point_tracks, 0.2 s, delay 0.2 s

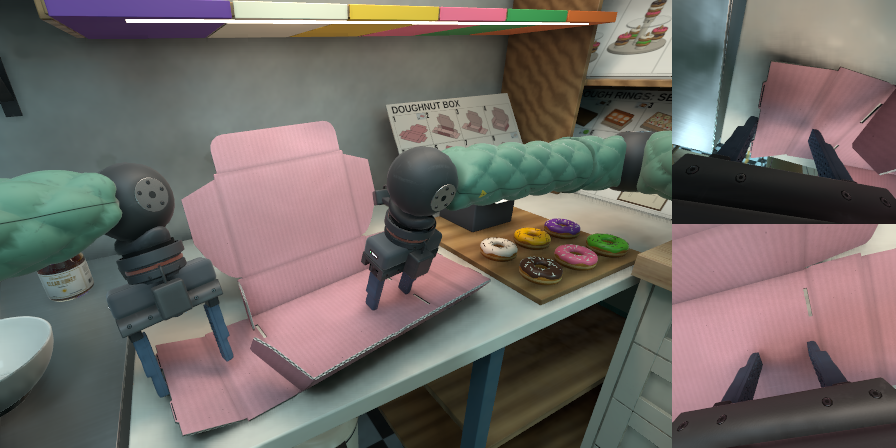R 87 112 573, -11 80 59, 83 -26 50, 60. L -172 173 428, 28 95 15, 78 -32 54, 68. Base. Camera 354, -4 -91 -40
0: (405.1, 234.4, 0.501)
1: (369.2, 301.0, 0.553)
2: (406.3, 283.3, 0.593)
10: (158.4, 273.7, 0.410)
11: (227.5, 346.9, 0.452)
12: (155.3, 385.5, 0.405)
base: (0.000, 0.000, 0.000)

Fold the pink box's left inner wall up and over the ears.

0: (404.0, 244.2, 0.508)
1: (369.1, 309.5, 0.559)
2: (406.0, 291.3, 0.599)
10: (163.2, 262.4, 0.410)
11: (232.1, 336.2, 0.452)
12: (162.4, 373.5, 0.406)
